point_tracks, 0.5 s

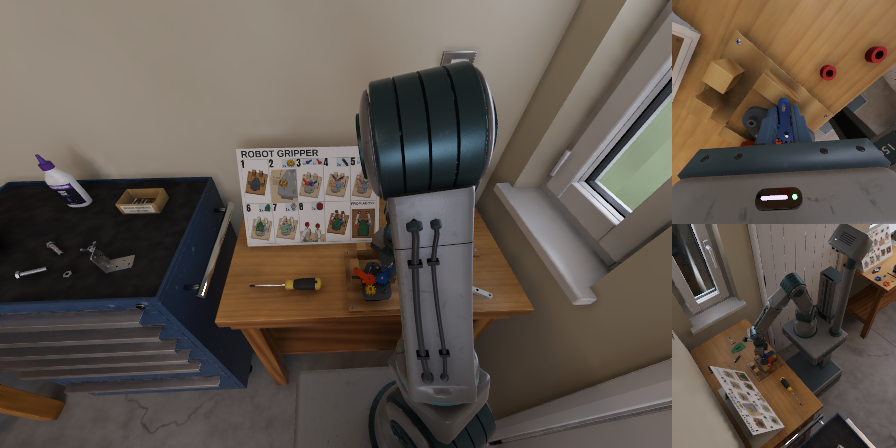R 143 125 731, -1 69 73, 73 50 -46, 18. Base. Camera 683, 0 -68 -73
0: (395.3, 240.9, 0.644)
1: (382.1, 265.2, 0.740)
2: (393.6, 273.3, 0.722)
base: (0.000, 0.000, 0.000)

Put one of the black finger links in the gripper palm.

0: (403.7, 224.1, 0.634)
1: (388.6, 251.9, 0.728)
2: (401.8, 257.8, 0.714)
